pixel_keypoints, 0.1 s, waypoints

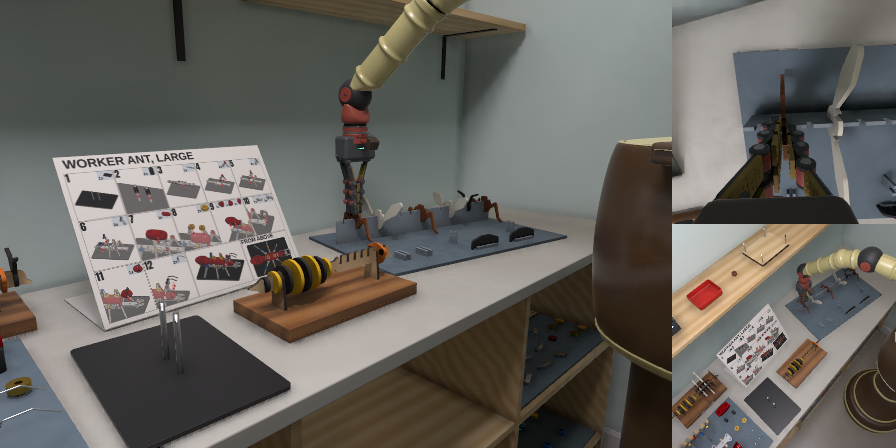R 50 -45 1250, 1 97 23, 85 -12 51, 5. Base. Camera 338, 0 -97 -23

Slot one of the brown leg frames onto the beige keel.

R518397497515467499521466496 B500500500
